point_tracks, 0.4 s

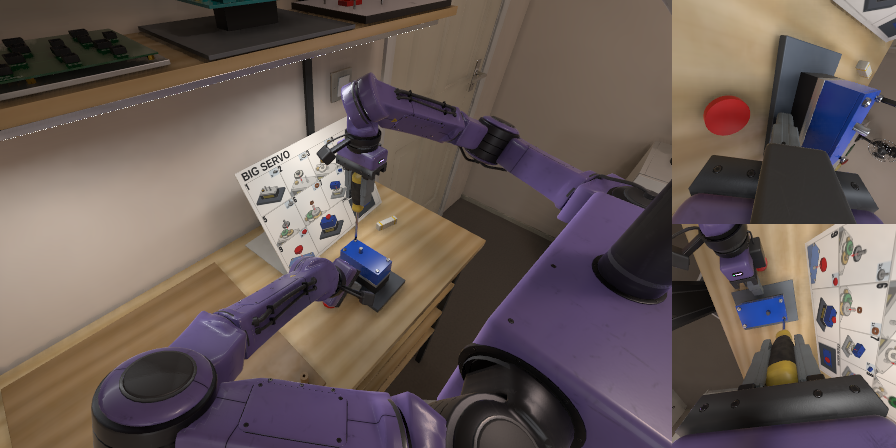R 50 -65 693, -1 73 68, -74 -46 49, 30. L 44 152 768, 42 25 87, 52 -85 -1, 0. Base. Camera 1523, 1 -73 -68
0: (361.1, 145.5, 0.611)
1: (366.4, 198.8, 0.681)
2: (349.1, 189.4, 0.705)
10: (332.2, 280.8, 0.663)
11: (355.1, 281.4, 0.768)
12: (350.9, 288.3, 0.768)
base: (0.000, 0.000, 0.000)

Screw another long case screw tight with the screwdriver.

0: (360.5, 146.2, 0.615)
1: (355.7, 200.0, 0.683)
2: (358.8, 189.2, 0.712)
10: (332.2, 281.6, 0.666)
11: (355.0, 282.4, 0.771)
12: (350.7, 289.2, 0.771)
base: (0.000, 0.000, -0.001)
